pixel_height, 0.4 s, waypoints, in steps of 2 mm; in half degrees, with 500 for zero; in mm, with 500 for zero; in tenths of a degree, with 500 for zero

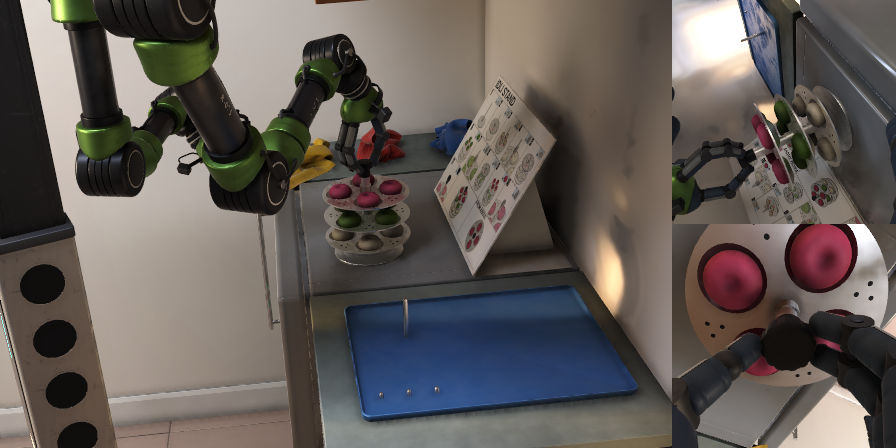R 13 660 1686, 0 100 0, -78 0 -63, 28, tips 0 -22 146, 12 24 147, -12 23 147. L -240 718 1757, 57 35 -74, 9 87 48, 126, tips 0 75 145, 12 -74 147, -12 -74 147. Base. Camera 1704, -3 42 91, 100 7 0

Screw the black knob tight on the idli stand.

R364161522500521500484t500505498i500495498m500494498 L241182493500500500500 B500500500
